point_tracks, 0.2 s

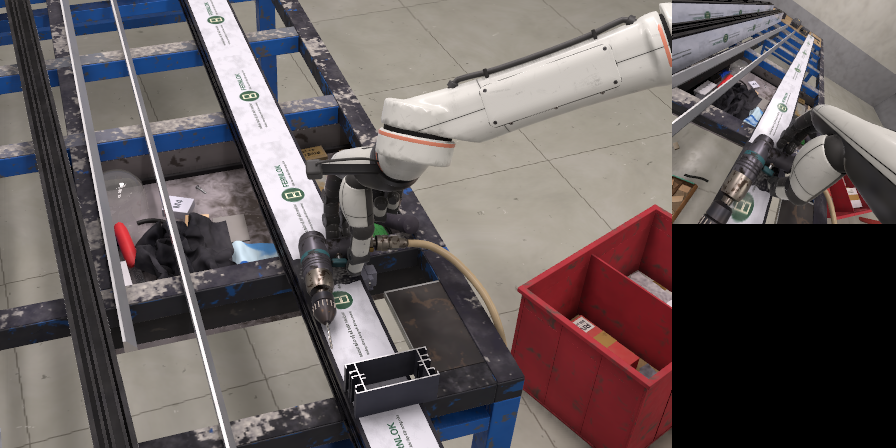R 16 29 1302, -10 81 57, -22 -58 78, 54, tips 21 28 177, 34 104 179, 9 104 178, -14 57 94, -30 56 84. Camera 934, 1 -77 -64
0: (356.5, 170.9, 1.234)
1: (353.3, 260.4, 1.273)
2: (340.8, 228.4, 1.331)
3: (0.021, 0.028, 0.177)
4: (0.034, 0.104, 0.179)
5: (0.009, 0.104, 0.178)
6: (-0.014, 0.057, 0.094)
7: (-0.030, 0.056, 0.084)

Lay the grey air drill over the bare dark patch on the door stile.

0: (356.8, 159.9, 1.222)
1: (353.9, 250.6, 1.262)
2: (340.9, 218.9, 1.320)
3: (0.021, 0.030, 0.177)
4: (0.034, 0.107, 0.179)
5: (0.009, 0.105, 0.178)
6: (-0.014, 0.057, 0.093)
